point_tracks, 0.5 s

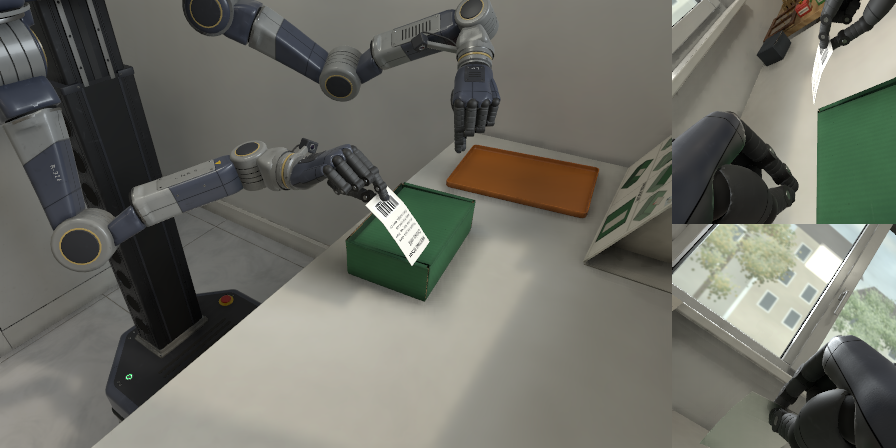R 66 -40 720, 76 64 -11, 39 -57 -72, 0, tips 15 44 123, 17 54 124, 7 45 62, -10 43 56, -22 42 51. L 223 -143 847, 0 92 39, 19 -38 91, 0, tips 11 -45 123, 17 -51 125, 7 -45 63, -10 -42 56, -22 -42 51. Base. Camera 565, -4 -82 -57
0: (318.9, 147.5, 0.733)
1: (375.0, 200.6, 0.727)
2: (380.9, 192.6, 0.713)
3: (0.015, 0.044, 0.123)
4: (0.017, 0.054, 0.124)
5: (0.007, 0.045, 0.062)
6: (-0.010, 0.043, 0.056)
7: (-0.022, 0.042, 0.051)
10: (466.4, 74.2, 0.801)
11: (458.7, 142.5, 0.856)
12: (459.3, 145.1, 0.838)
13: (0.011, -0.045, 0.123)
14: (0.017, -0.051, 0.125)
15: (0.007, -0.045, 0.063)
16: (-0.010, -0.042, 0.056)
17: (-0.022, -0.042, 0.051)
base: (0.000, 0.000, 0.000)

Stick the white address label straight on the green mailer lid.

0: (344.5, 125.5, 0.815)
1: (395.1, 173.2, 0.810)
2: (400.8, 165.5, 0.795)
3: (0.017, 0.059, 0.117)
4: (0.019, 0.037, 0.116)
5: (0.007, 0.045, 0.063)
7: (-0.021, 0.041, 0.051)
10: (461.5, 100.6, 0.797)
11: (454.1, 167.4, 0.853)
12: (454.4, 170.6, 0.834)
13: (0.020, -0.076, 0.106)
14: (0.023, -0.020, 0.106)
15: (0.007, -0.044, 0.063)
16: (-0.010, -0.043, 0.055)
